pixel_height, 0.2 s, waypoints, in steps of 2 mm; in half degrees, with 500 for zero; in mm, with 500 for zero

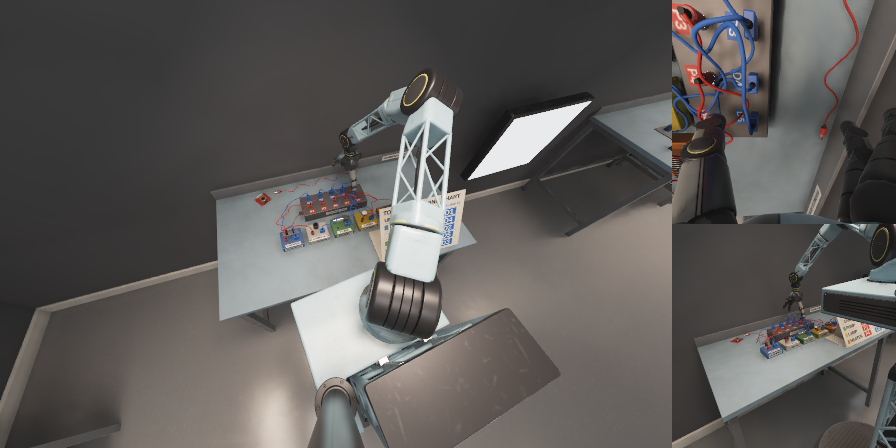R 68 919 894, 0 99 10, -33 -10 94, 152, tips 0 -93 176, 30 125 157, 0 90 178, -30 125 157. Camera 1893, 0 85 53, 100 0 0

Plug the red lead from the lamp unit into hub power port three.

R347176482500500498500t500501500i500500500m500500500r500499501
